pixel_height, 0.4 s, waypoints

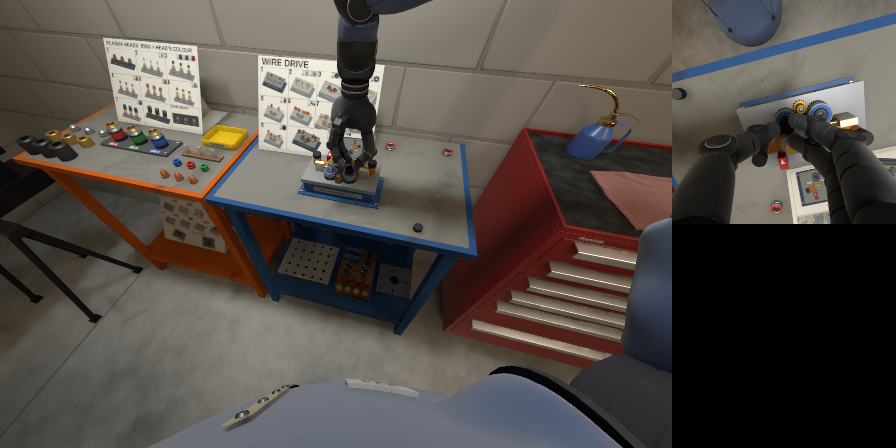R 40 410 557, 0 100 -1, -85 0 53, 10, tips 0 -17 176, 15 15 178, -15 16 178. Base. Camera 536, 0 77 63, 100 0 0

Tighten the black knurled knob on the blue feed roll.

R350159128500411500500t500499500i500500500m500500500 B500500500
